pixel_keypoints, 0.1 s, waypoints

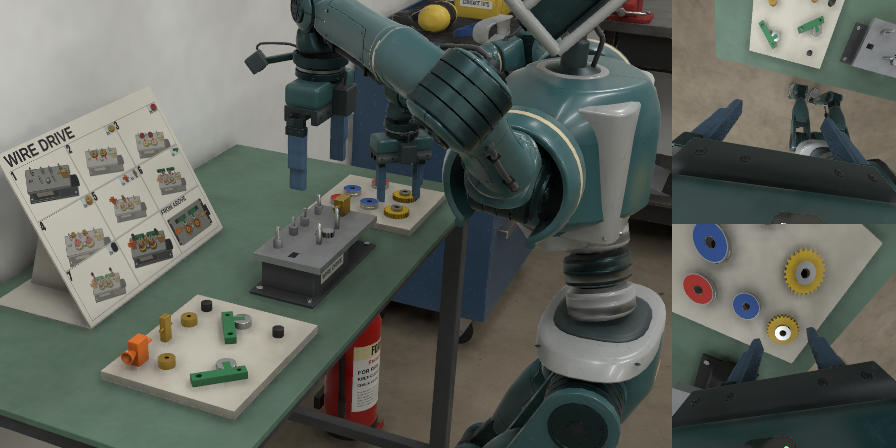R 121 -59 1952, -2 91 41, 95 -10 28, 62. L -23 -77 1312, -3 91 41, 42 -37 83, 110. Base. Camera 791, 3 -91 -41

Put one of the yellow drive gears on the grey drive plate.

R564371501541460501580454501 B500500500
